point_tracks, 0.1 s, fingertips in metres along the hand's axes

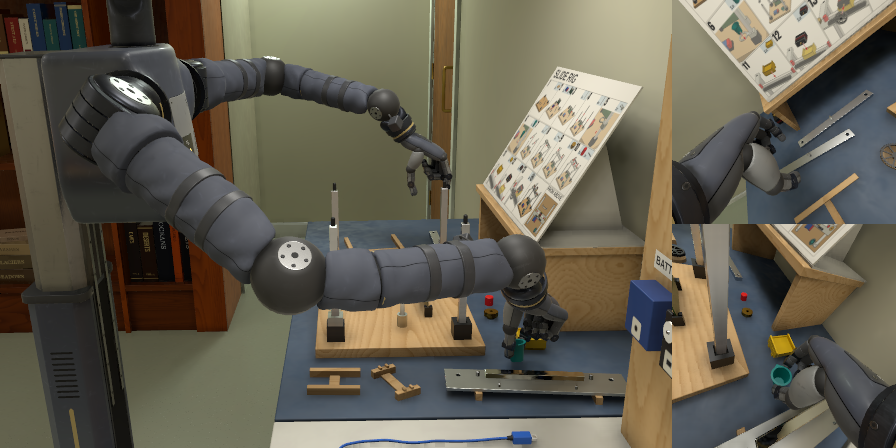R 287 194 1037, -12 89 44, 73 -23 64, 9, tips 15 30 124, 16 64 125, 6 44 68, -10 40 60, -21 40 55. L 216 -79 1509, 2 95 30, -100 2 2, 35, tips 15 -12 124, 15 -81 125, 7 -44 74, -10 -40 66, -21 -39 60. Base. Camera 1362, -2 -95 -30
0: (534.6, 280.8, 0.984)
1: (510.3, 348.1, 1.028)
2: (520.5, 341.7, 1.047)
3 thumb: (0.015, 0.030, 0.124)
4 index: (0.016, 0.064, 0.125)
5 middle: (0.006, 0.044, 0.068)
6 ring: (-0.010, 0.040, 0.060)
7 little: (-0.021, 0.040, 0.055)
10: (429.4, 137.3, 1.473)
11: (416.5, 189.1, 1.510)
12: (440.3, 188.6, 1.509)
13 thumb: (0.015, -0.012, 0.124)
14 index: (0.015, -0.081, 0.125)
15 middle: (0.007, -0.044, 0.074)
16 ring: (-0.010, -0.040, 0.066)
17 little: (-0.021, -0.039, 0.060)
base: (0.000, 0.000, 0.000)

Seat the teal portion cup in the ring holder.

0: (534.9, 274.7, 0.980)
1: (512.2, 341.5, 1.027)
2: (519.2, 337.2, 1.040)
3 thumb: (0.015, 0.036, 0.123)
4 index: (0.016, 0.059, 0.124)
5 middle: (0.006, 0.044, 0.066)
6 ring: (-0.010, 0.041, 0.059)
7 little: (-0.021, 0.040, 0.054)
10: (429.3, 137.3, 1.473)
11: (416.6, 189.1, 1.509)
12: (440.2, 188.6, 1.509)
